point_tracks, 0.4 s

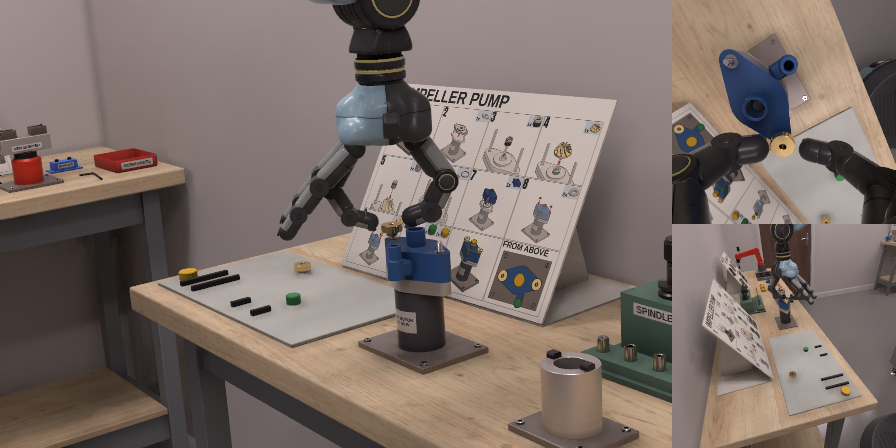R 66 2 1358, 8 97 24, -100 8 2, 28, tips 0 -26 158, 30 124 158, 0 24 160, -30 123 158. Base. Camera 1334, -8 -97 -24
0: (383.1, 126.9, 1.329)
1: (409.3, 223.2, 1.358)
2: (370.1, 226.1, 1.359)
3: (0.000, -0.026, 0.158)
4: (0.030, 0.124, 0.158)
5: (0.000, 0.024, 0.160)
6: (-0.030, 0.123, 0.158)
base: (0.000, 0.000, 0.000)

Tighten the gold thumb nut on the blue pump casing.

0: (382.3, 126.9, 1.330)
1: (403.8, 220.3, 1.374)
2: (375.1, 228.9, 1.345)
3: (0.000, -0.027, 0.158)
4: (0.030, 0.125, 0.158)
5: (0.000, 0.025, 0.160)
6: (-0.030, 0.124, 0.158)
